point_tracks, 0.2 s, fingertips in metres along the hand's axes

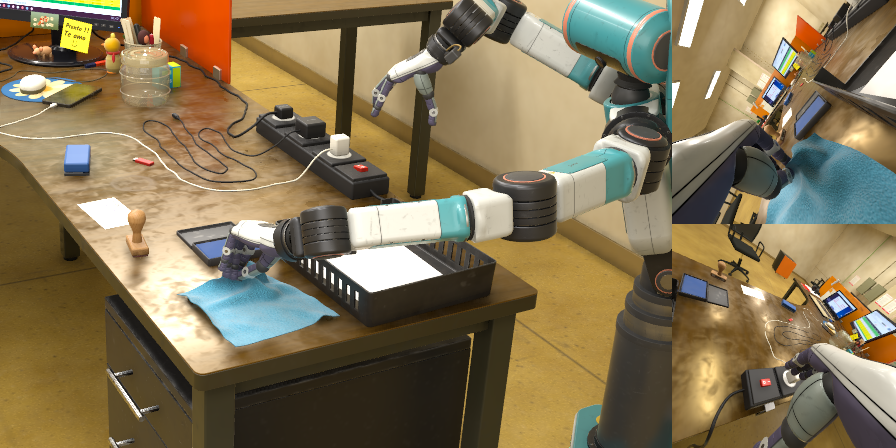R 131 -211 2172, -5 91 41, -96 -15 22, 93, tips 15 -10 122, 21 103 119, 4 105 123, -13 105 119, -28 101 98. L -153 79 1811, -49 72 48, 51 69 -51, 0, tips 15 -47 121, 21 -61 123, 3 -49 124, -12 -49 119, -28 -52 107. Camera 858, 5 -91 -41
0: (407.1, 54.0, 2.123)
1: (431.0, 118.1, 2.159)
2: (374.0, 110.4, 2.184)
3 thumb: (0.015, -0.010, 0.122)
4 index: (0.021, 0.103, 0.119)
5 middle: (0.004, 0.105, 0.123)
6 ring: (-0.013, 0.105, 0.119)
7 little: (-0.028, 0.101, 0.098)
10: (274.8, 218.2, 1.753)
11: (243.1, 276.6, 1.806)
12: (237.3, 267.8, 1.816)
13 thumb: (0.015, -0.047, 0.121)
14 index: (0.021, -0.061, 0.123)
15 middle: (0.003, -0.049, 0.124)
16 ring: (-0.012, -0.049, 0.119)
17 little: (-0.028, -0.052, 0.107)

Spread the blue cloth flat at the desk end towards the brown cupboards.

0: (406.9, 54.1, 2.123)
1: (430.9, 118.2, 2.159)
2: (373.9, 110.6, 2.184)
10: (273.7, 217.7, 1.757)
11: (242.6, 276.8, 1.808)
12: (236.8, 268.1, 1.819)
13 thumb: (0.016, -0.052, 0.119)
14 index: (0.021, -0.058, 0.122)
15 middle: (0.004, -0.045, 0.122)
16 ring: (-0.012, -0.050, 0.119)
17 little: (-0.028, -0.052, 0.106)
